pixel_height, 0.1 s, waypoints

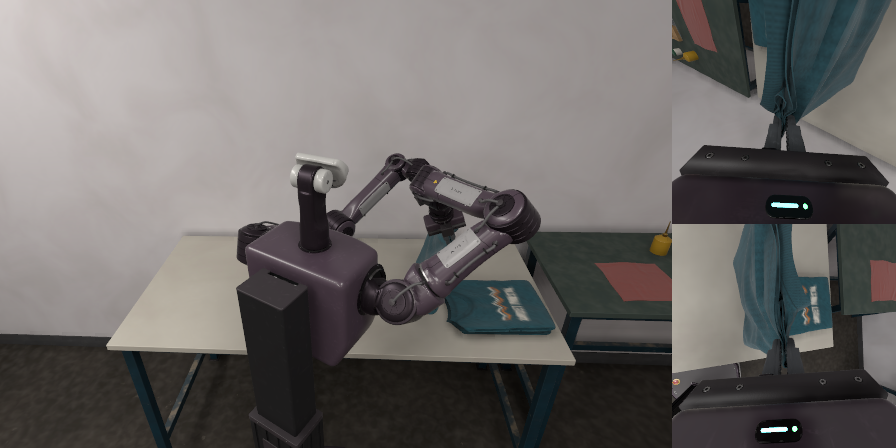R 336 731 1154, 34 88 32, 94 -34 -7, 7. L 353 734 1382, 49 80 34, -86 50 5, 6. Base. Camera 1123, -1 50 87, 100 3 0

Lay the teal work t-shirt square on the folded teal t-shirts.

R449239392500500500497 L440205389500500501499 B514480500
